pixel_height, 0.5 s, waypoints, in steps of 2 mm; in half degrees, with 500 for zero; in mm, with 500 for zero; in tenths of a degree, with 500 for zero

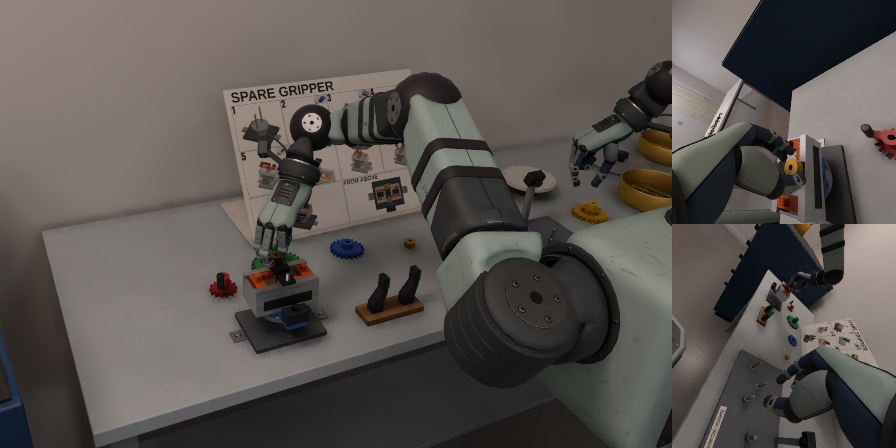R 465 503 1050, 1 100 0, -100 1 -4, 10, tips 12 23 104, 12 56 105, 5 37 62, -8 34 55. L -61 573 881, 0 100 0, 40 0 92, 25, tips 13 -21 105, 20 -57 105, 5 -60 105, -8 -34 55. Base. Camera 1520, 3 51 86, 100 -6 0

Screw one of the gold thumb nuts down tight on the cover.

R586180509t500500500i500500500m500500500r500500500 L274252473500522499495t499499500i500510500m500501500r500500500
